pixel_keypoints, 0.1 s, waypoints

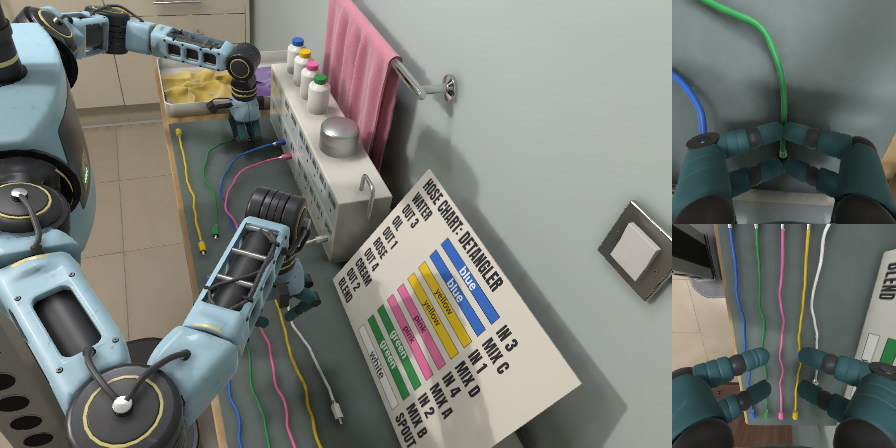R -100 147 816, -10 71 69, 94 -17 31, 24, tips 19 -20 109, 19 20 109, -19 20 109, -19 -20 109. L -235 -213 1316, -12 71 70, -40 -67 62, 0, tips 19 6 110, 19 -8 110, -19 -9 107, -19 8 107. Base. Camera 1590, 10 -71 -69

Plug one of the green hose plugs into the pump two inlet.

R439562501422640500452631502t500500500i500501499m500500500r500499499 L402321507400376507405386504t500496497i500506496m500500500r500500500 B500500500
